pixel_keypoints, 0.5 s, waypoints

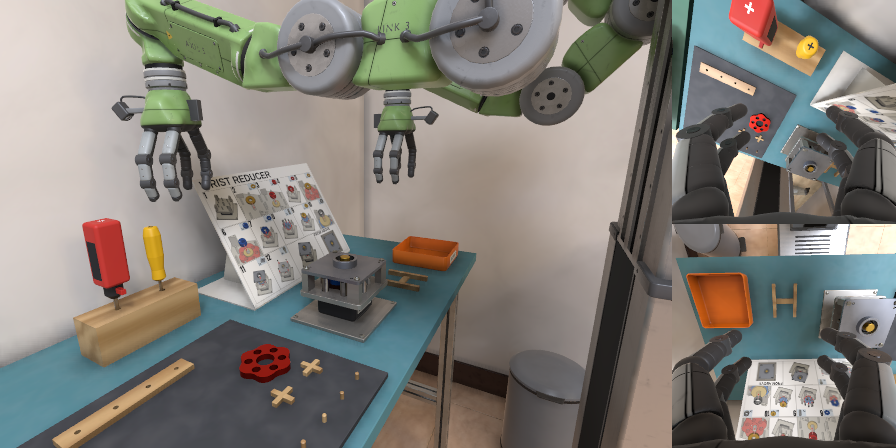R 137 -114 817, 2 97 25, -49 23 -84, 88, tips 18 -55 147, 18 49 147, -18 49 147, -18 -49 147. L -255 -61 588, 4 97 25, 9 -25 96, 88, tips 18 55 147, 18 -49 147, -18 -49 147, -18 49 147. Base. Camera 350, -2 -97 -25

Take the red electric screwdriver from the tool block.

R559343500564422481552427520t500519499i500471496m500471496r500529496 L258344455281455437261468483t500483500i500515500m500515500r500485500 B500500500
